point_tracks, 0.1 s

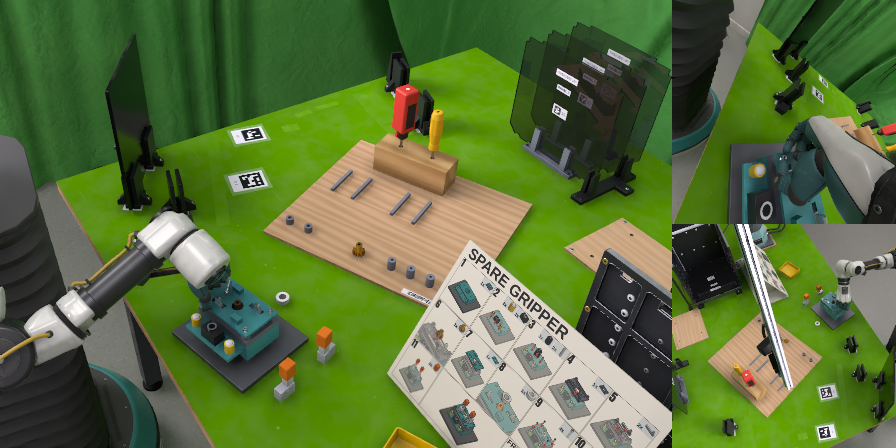R -240 139 1347, 5 75 66, -23 -63 74, 3, tips 18 34 106, 18 61 108, 6 44 74, -10 40 66, -21 39 60. Base. Camera 1088, 3 -75 -66
0: (193.6, 251.3, 1.268)
1: (205.5, 303.0, 1.339)
2: (204.3, 294.0, 1.356)
3: (0.018, 0.034, 0.106)
4: (0.018, 0.061, 0.108)
5: (0.006, 0.044, 0.074)
6: (-0.010, 0.040, 0.066)
7: (-0.021, 0.039, 0.060)
base: (0.000, 0.000, 0.000)

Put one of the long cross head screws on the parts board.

0: (193.2, 251.4, 1.268)
1: (204.2, 303.4, 1.338)
2: (205.6, 293.9, 1.356)
3: (0.017, 0.034, 0.106)
4: (0.018, 0.060, 0.108)
7: (-0.022, 0.039, 0.059)
